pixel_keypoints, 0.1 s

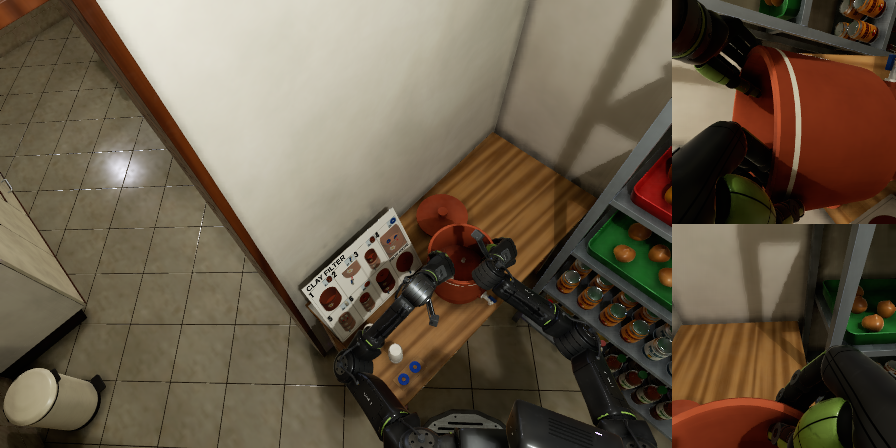R 469 63 1398, -10 -8 99, 92 -38 6, 3, tips 14 38 124, 20 55 125, 3 56 126, -13 53 121, -28 53 109. L 294 133 1385, -9 -8 99, -93 37 -6, 3, tips 17 -36 124, 22 -54 126, 5 -55 126, -12 -58 121, -28 -49 109. Base. Camera 1645, -13 -47 -88

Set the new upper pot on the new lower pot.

R671537497651531498655528497t508533484i500482492m502489494r501497499l500499500 L610575497594565497598563497t501468484i497522489m500512494r500502499l500500500 B500500500
